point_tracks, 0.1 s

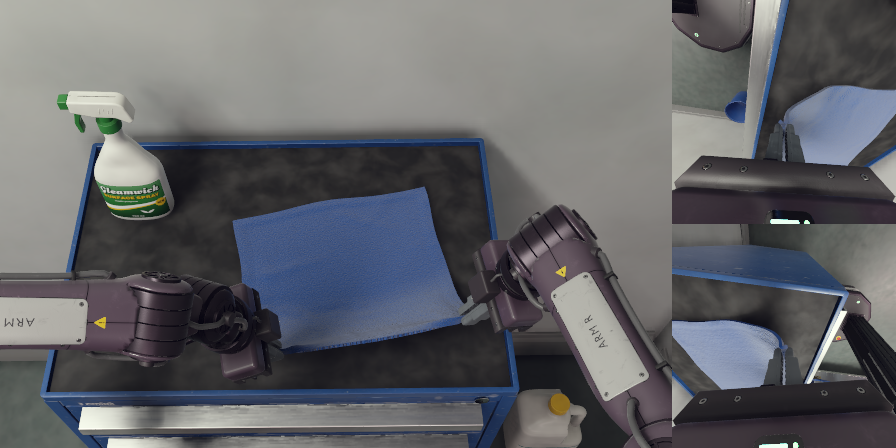R 186 124 1058, -35 47 81, 19 88 -43, 4. L -86 170 1030, 33 36 87, -20 -88 44, 4. Camera 1048, -1 -54 -84
0: (515.9, 277.0, 0.960)
1: (466.9, 304.9, 1.063)
2: (471.4, 320.8, 1.053)
10: (232.0, 327.6, 0.926)
11: (270.1, 340.9, 1.036)
12: (273.0, 357.6, 1.025)

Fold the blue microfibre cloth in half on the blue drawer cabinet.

0: (526.1, 264.1, 0.915)
1: (474.2, 296.1, 1.017)
2: (478.3, 310.1, 1.008)
10: (228.3, 318.6, 0.879)
11: (268.7, 333.8, 0.989)
12: (271.2, 348.6, 0.980)
